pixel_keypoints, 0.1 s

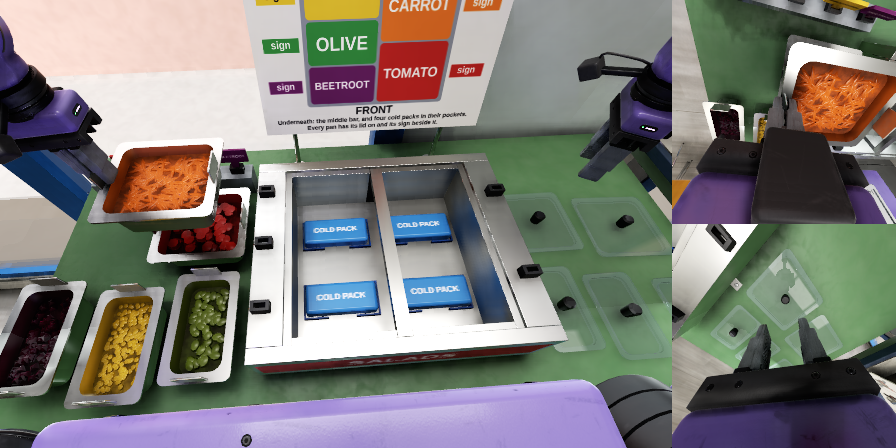R 426 -103 516, 0 54 84, 44 -76 48, 40. L -354 -77 471, 8 52 85, 99 -11 -3, 7. Base. Head -4 58. Camera 1355, 0 -53 -85

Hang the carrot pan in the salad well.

R816312499754425499755389499 L233315490306416492293418492 B500500500 E500500
